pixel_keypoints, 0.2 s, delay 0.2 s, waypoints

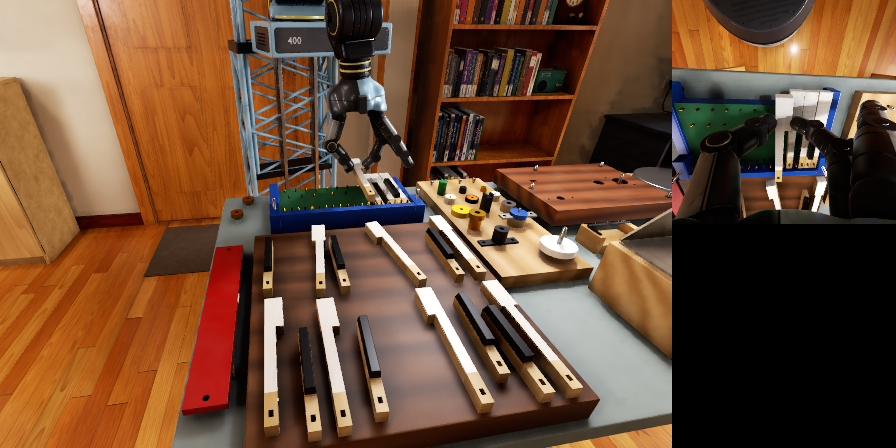R 49 -138 781, 6 84 54, 98 -15 11, 17, tips 0 -22 175, 30 106 172, 0 18 177, -30 104 173. Camera 337, 1 -86 -51

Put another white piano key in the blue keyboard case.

R519331508516414509526412507t500513495i500501499m500481493r500500500
